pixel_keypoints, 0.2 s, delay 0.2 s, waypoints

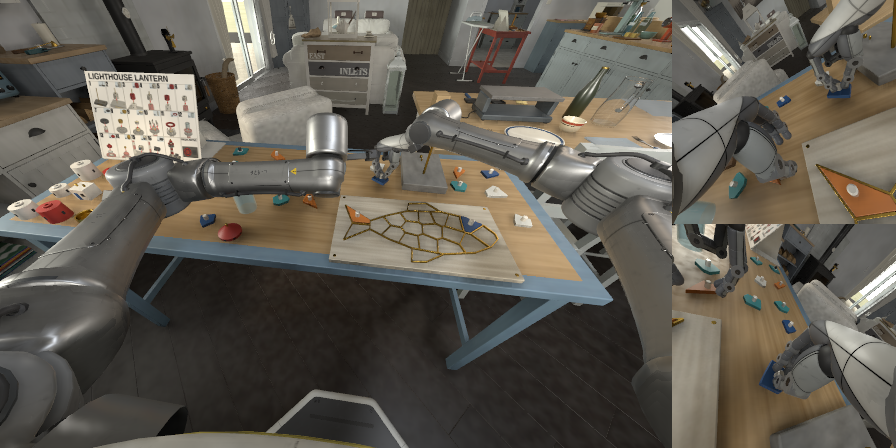R 150 -164 728, -5 67 74, -73 -53 43, 3, tips 17 39 134, 26 58 135, 7 57 136, -11 46 61. L 3 -109 637, 4 64 77, 6 77 -64, 35, tips 14 -25 134, 26 -76 136, 7 -76 136, -11 -43 71. Base. Head 7 45. Camera 441, 0 -70 -72

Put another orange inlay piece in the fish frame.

R554364464548421469545418465t501512496i498494498m499493496r499501500 L483373554487435554487420542t500500500i500499499m500500500r500499499 B500499500
